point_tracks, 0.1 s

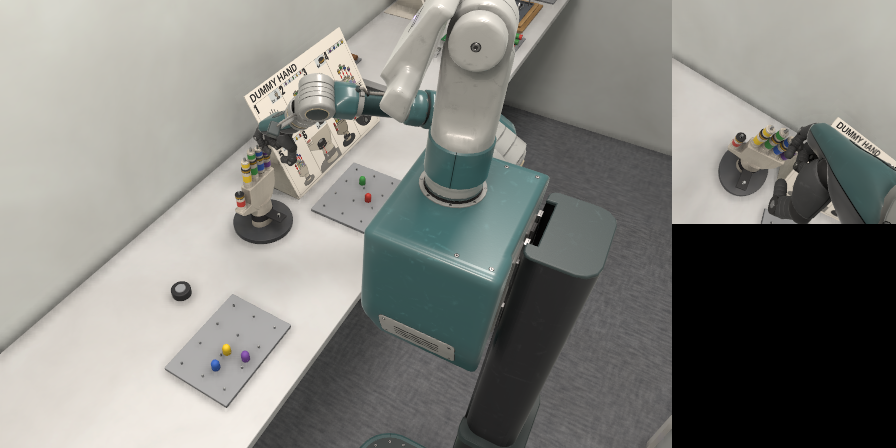R -130 -143 1277, -1 70 72, -78 -46 43, 17, tips 17 24 106, 17 70 108, 6 44 74, -10 40 66, -21 39 59. Base. Camera 1809, 0 -70 -71
0: (272.5, 112.5, 1.191)
1: (282.2, 161.4, 1.269)
2: (269.7, 154.4, 1.285)
3: (0.017, 0.024, 0.106)
4: (0.017, 0.070, 0.108)
5: (0.006, 0.044, 0.074)
6: (-0.010, 0.040, 0.066)
7: (-0.021, 0.039, 0.059)
base: (0.000, 0.000, 0.000)

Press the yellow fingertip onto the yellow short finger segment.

0: (269.5, 129.5, 1.173)
1: (279.6, 178.2, 1.251)
2: (267.9, 170.6, 1.268)
4: (0.017, 0.070, 0.107)
